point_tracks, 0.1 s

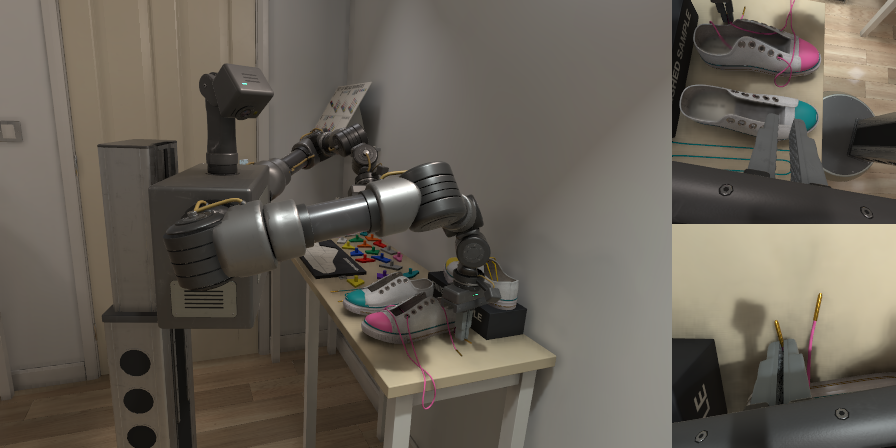R 293 255 990, -3 97 25, -84 10 -53, 2. L 101 12 1145, 9 93 -35, -98 2 -21, 12. Base. Camera 507, 4 -97 -25
0: (466.6, 284.5, 0.960)
1: (464.2, 331.4, 0.996)
2: (457.6, 333.8, 0.984)
10: (367.2, 187.2, 1.187)
11: (366.8, 227.6, 1.141)
12: (378.4, 227.3, 1.148)
base: (0.000, 0.000, 0.000)

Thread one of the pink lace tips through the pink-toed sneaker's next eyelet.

0: (466.6, 282.8, 0.960)
1: (463.8, 329.9, 0.995)
2: (457.8, 332.0, 0.984)
10: (367.2, 187.3, 1.187)
11: (366.8, 227.6, 1.141)
12: (378.4, 227.3, 1.148)
